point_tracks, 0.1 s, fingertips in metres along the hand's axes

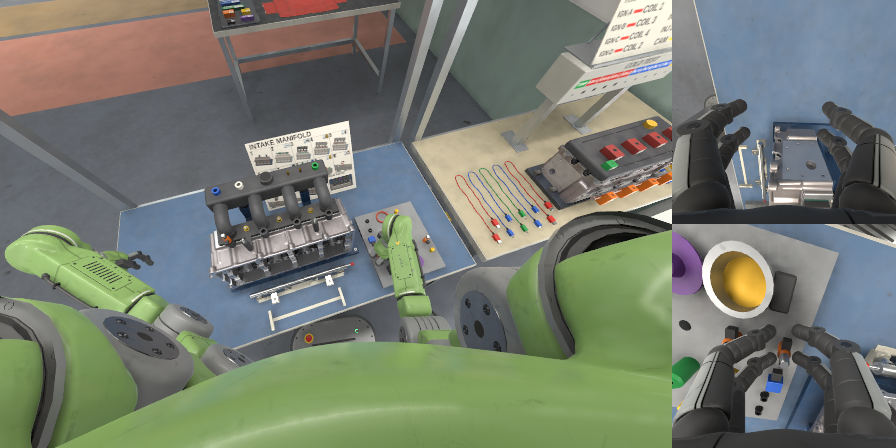R 180 126 928, 0 45 89, -84 49 -25, 16, tips 18 -16 147, 18 16 147, -18 17 147, -18 -17 146. L -555 163 683, 0 45 89, -32 -84 43, 84, tips 18 50 146, 18 -50 147, -18 -50 147, -18 50 147. Base. Camera 921, 0 -45 -89
0: (387.5, 243.9, 0.821)
1: (385.0, 253.0, 0.933)
2: (377.7, 257.9, 0.924)
3 thumb: (0.018, -0.016, 0.147)
4 index: (0.018, 0.016, 0.147)
5 middle: (-0.018, 0.017, 0.147)
6 ring: (-0.018, -0.017, 0.146)
10: (104.9, 268.0, 0.576)
11: (141.6, 263.2, 0.705)
12: (140.7, 297.5, 0.661)
13 thumb: (0.018, 0.050, 0.146)
14 index: (0.018, -0.050, 0.147)
15 middle: (-0.018, -0.050, 0.147)
16 ring: (-0.018, 0.050, 0.147)
base: (0.000, 0.000, 0.000)

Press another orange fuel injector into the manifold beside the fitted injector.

0: (387.5, 243.8, 0.821)
1: (384.1, 253.7, 0.931)
2: (378.7, 257.2, 0.925)
3 thumb: (0.018, -0.010, 0.147)
4 index: (0.018, 0.011, 0.147)
5 middle: (-0.018, 0.011, 0.147)
6 ring: (-0.018, -0.013, 0.146)
10: (104.9, 267.9, 0.576)
11: (141.6, 263.0, 0.706)
12: (140.8, 297.5, 0.661)
